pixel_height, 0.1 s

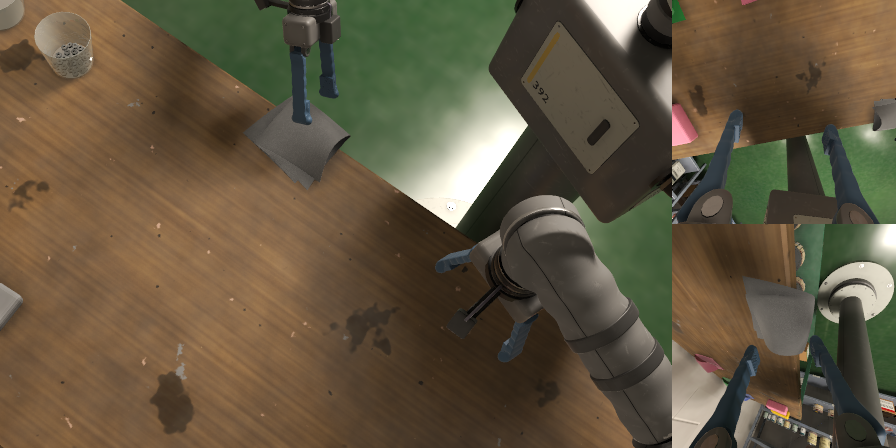R 95 1185 664, 13 84 -53, 50 41 77, 80. L 296 1003 273, 0 100 0, -55 0 83, 124. Camera 1261, 10 93 35, 99 -11 0

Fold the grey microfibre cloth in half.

R322087086461489497500 L478305258500500500500
